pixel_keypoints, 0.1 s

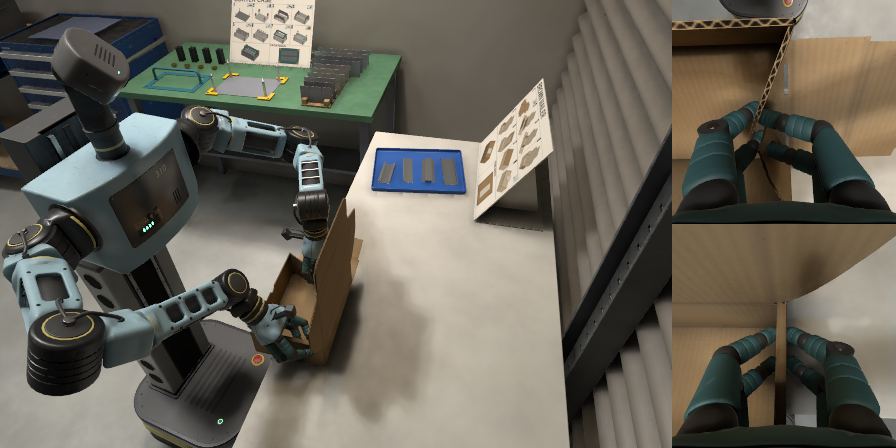R -69 273 952, 67 65 37, -25 66 -71, 4, tips 19 -12 131, 19 8 130, -19 8 130, -19 -13 129. L -41 122 1142, 5 75 66, 30 -64 70, 0, tips 18 -17 115, 19 -31 134, -19 -26 134, -19 -11 112. Base. Camera 1687, -6 -74 -67

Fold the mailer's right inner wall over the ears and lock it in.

R427639497469681495466691500t500531479i500460465m500460465r500538471 L480522503485566505482574505t501491490i500524495m500520495r500490492 B500500500
